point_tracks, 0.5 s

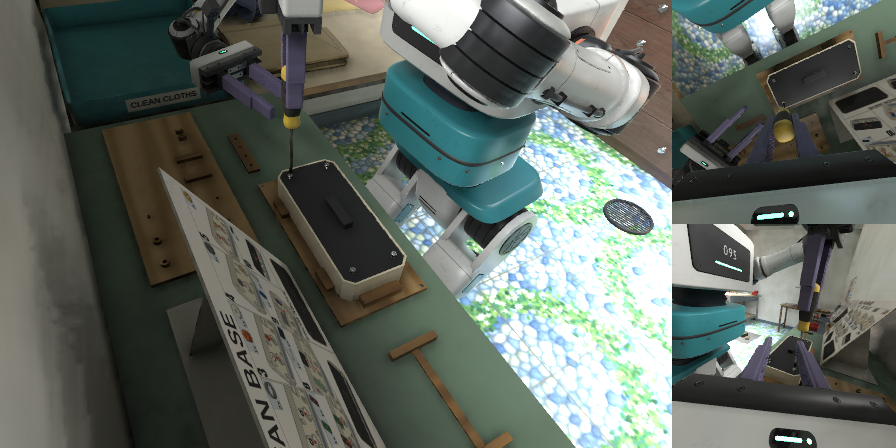R -97 -208 768, 73 59 -35, -67 51 -54, 44. L -66 -197 664, -9 67 74, 23 73 -64, 29. Base. Camera 583, 9 -67 -74
0: (233.9, 71.1, 0.809)
1: (292.3, 96.8, 0.785)
2: (265.1, 110.3, 0.751)
10: (292.8, 9.9, 0.576)
11: (293.9, 100.8, 0.649)
12: (288.5, 83.2, 0.680)
base: (0.000, 0.000, 0.000)

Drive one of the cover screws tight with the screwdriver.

0: (233.7, 71.3, 0.810)
1: (291.9, 97.1, 0.785)
2: (264.9, 110.5, 0.751)
10: (292.4, 9.8, 0.576)
11: (297.1, 93.7, 0.662)
12: (285.2, 89.7, 0.666)
